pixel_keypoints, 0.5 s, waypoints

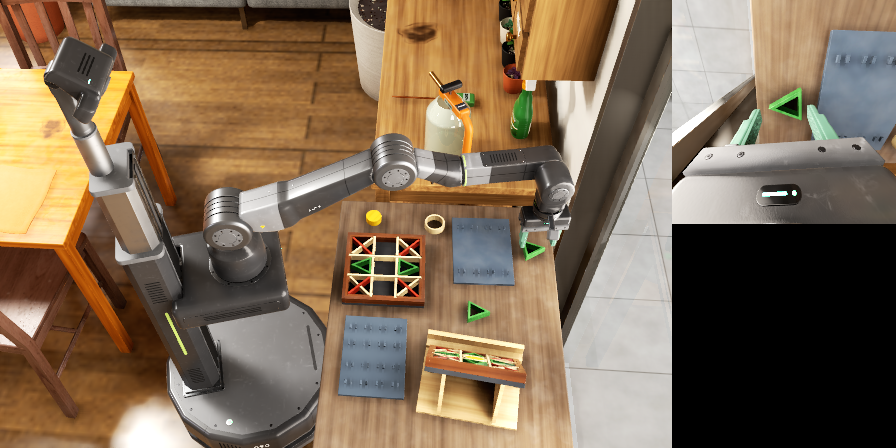R 508 43 1786, 5 60 80, -100 6 2, 66. Base. Camera 2343, -6 -60 -79

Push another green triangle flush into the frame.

R706488509714531508680533509 B500500500
